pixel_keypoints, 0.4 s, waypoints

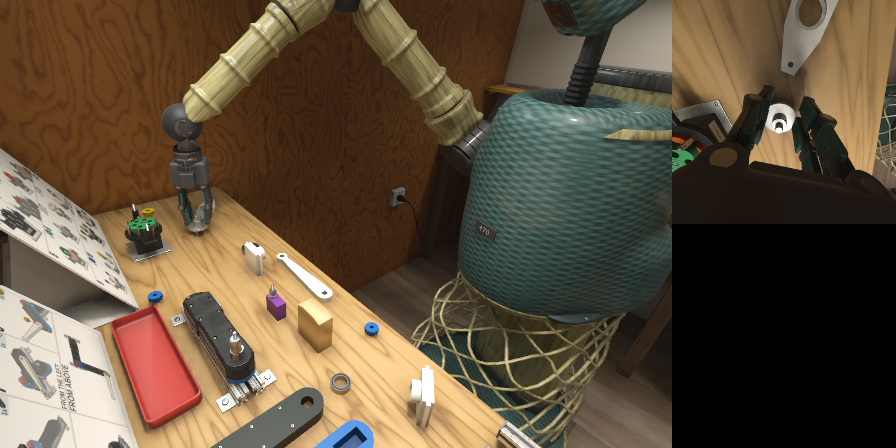R -355 -25 909, -4 87 50, 99 -4 15, 36. Base. Camera 485, 4 -87 -49

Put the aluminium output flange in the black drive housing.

R355418501358484504366484498 B500500500
